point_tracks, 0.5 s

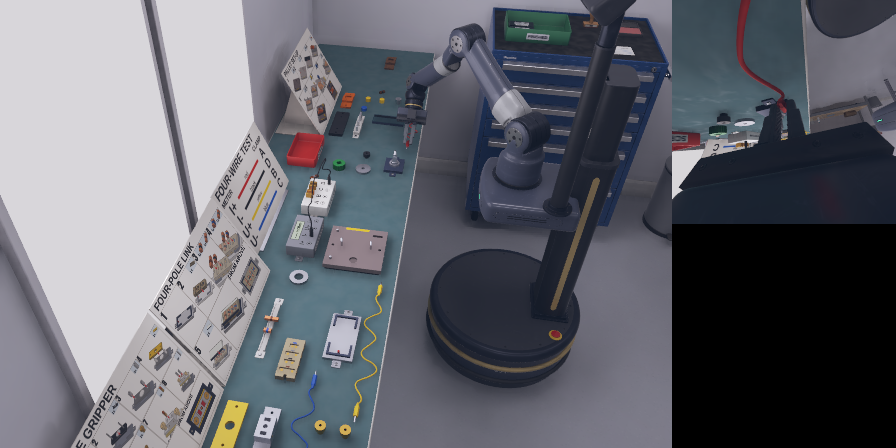R 273 -314 2334, -16 99 -3, 98 15 -14, 11. Base. Camera 1335, 0 -76 -65
0: (412.0, 109.1, 2.338)
1: (403.0, 139.6, 2.337)
2: (411.1, 140.7, 2.332)
base: (0.000, 0.000, 0.000)

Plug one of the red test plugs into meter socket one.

0: (411.1, 115.3, 2.215)
1: (402.8, 148.1, 2.232)
2: (408.2, 149.0, 2.234)
